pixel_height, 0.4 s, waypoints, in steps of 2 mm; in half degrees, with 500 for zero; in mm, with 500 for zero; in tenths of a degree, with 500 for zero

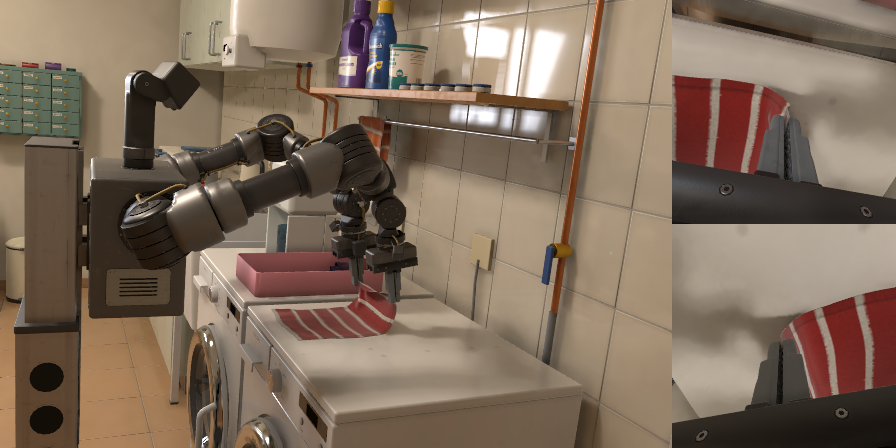R 173 435 1486, 16 98 6, -92 18 -34, 2. L 93 446 1647, 16 98 6, 92 -17 34, 3. Base. Camera 1375, 2 18 98, 100 -8 0

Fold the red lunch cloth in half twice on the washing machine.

R384294473500500499498 L348278467501500499503 B500500500
